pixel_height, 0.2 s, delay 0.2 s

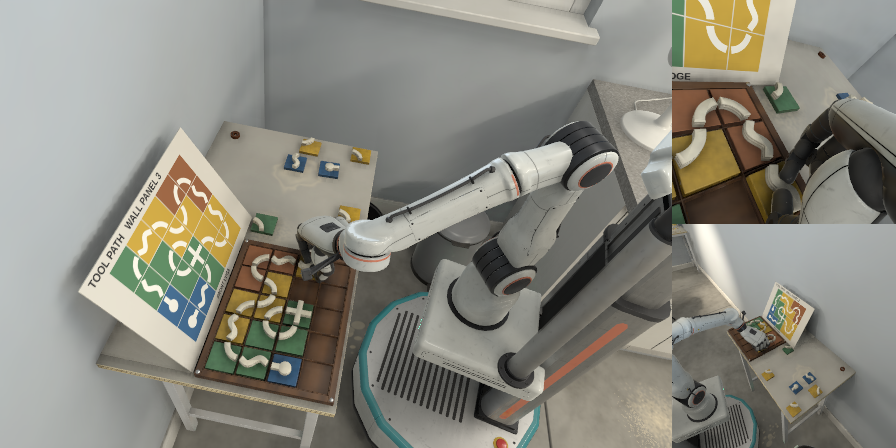R 43 909 609, -3 100 2, -47 -4 88, 0, tips 25 52 154, 26 80 156, 9 64 89, -15 61 80, -31 59 73. Base. Camera 930, 9 77 63, 99 -11 0

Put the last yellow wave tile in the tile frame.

R310265017500500500500t500498500i500501500m500500500r500501500l501500501 B500500500
